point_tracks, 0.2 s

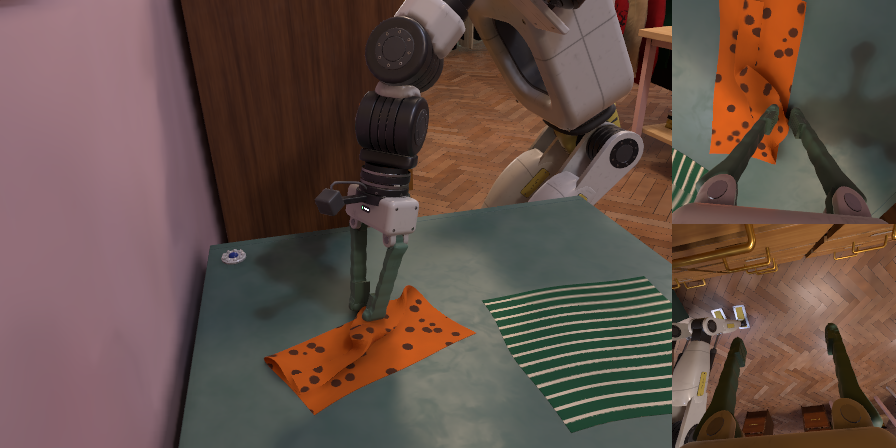R 242 -453 1855, 10 89 45, -13 -43 89, 124. L 43 112 749, -11 95 29, -52 -30 80, 17. Camera 1337, -8 -89 -45
0: (404.6, 53.4, 1.802)
1: (411.6, 94.4, 1.791)
2: (401.2, 85.2, 1.920)
10: (378.0, 221.2, 0.714)
11: (358.9, 298.8, 0.764)
12: (374.4, 310.3, 0.734)

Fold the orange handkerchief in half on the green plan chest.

0: (404.3, 53.4, 1.801)
1: (411.4, 94.4, 1.791)
2: (401.0, 85.2, 1.919)
10: (378.9, 226.7, 0.717)
11: (361.3, 304.4, 0.764)
12: (373.1, 313.4, 0.742)
